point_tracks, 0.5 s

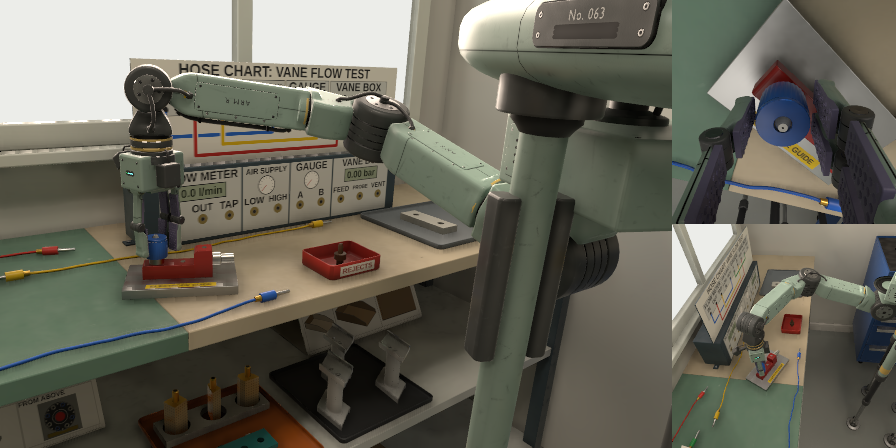R -294 29 905, -5 95 30, 55 -22 80, 42. Base. Camera 392, 5 -95 -30
0: (151.9, 168.7, 0.870)
1: (139.5, 245.6, 0.880)
2: (170.5, 236.1, 0.930)
base: (0.000, 0.000, 0.000)

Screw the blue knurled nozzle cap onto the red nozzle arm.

0: (151.7, 168.9, 0.869)
1: (160.0, 246.9, 0.880)
2: (150.7, 235.1, 0.931)
